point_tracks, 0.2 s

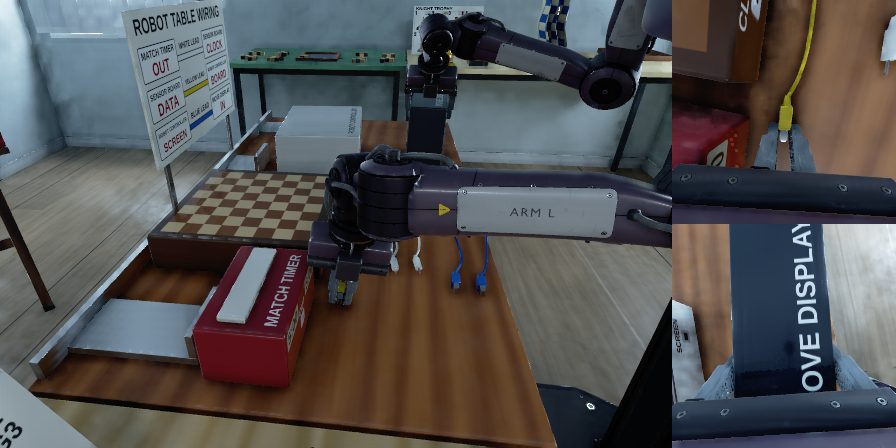R 233 -283 1089, 9 58 81, 98 10 -18, 90. L 7 107 655, -12 76 63, 99 13 3, 12. Base. Camera 1216, -1 -87 -50
0: (431.6, 69.7, 0.991)
1: (405.4, 109.7, 1.099)
2: (449.8, 112.0, 1.079)
10: (351.1, 234.2, 0.579)
11: (350.0, 294.7, 0.655)
12: (329.2, 292.0, 0.654)
base: (0.000, 0.000, 0.000)

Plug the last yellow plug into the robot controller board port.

0: (434.8, 68.8, 0.990)
1: (410.0, 109.3, 1.095)
2: (449.6, 110.9, 1.080)
10: (351.1, 234.4, 0.579)
11: (346.1, 294.4, 0.655)
12: (333.1, 292.7, 0.655)
